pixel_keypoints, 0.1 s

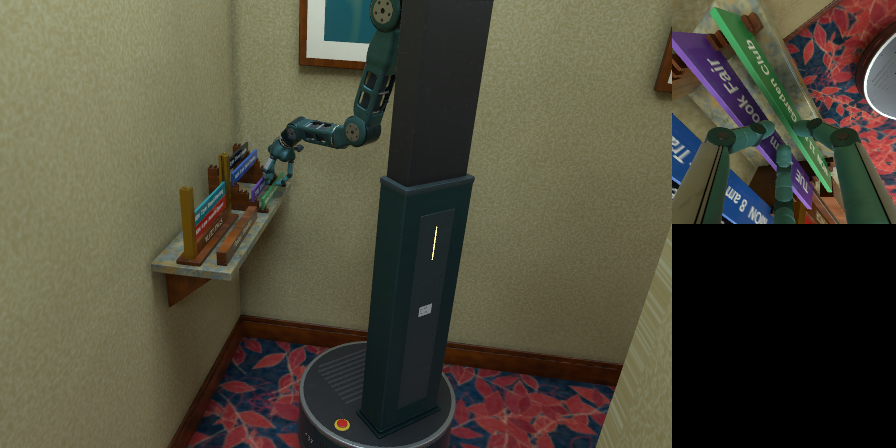R -225 -157 1923, -35 83 44, 33 55 -77, 27, tips 0 -22 153, 19 11 152, -19 11 152. Base. Camera 1529, 5 -91 -42

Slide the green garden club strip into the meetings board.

R446394502433433504438444500t500500500i500500500m499500501 B500500500
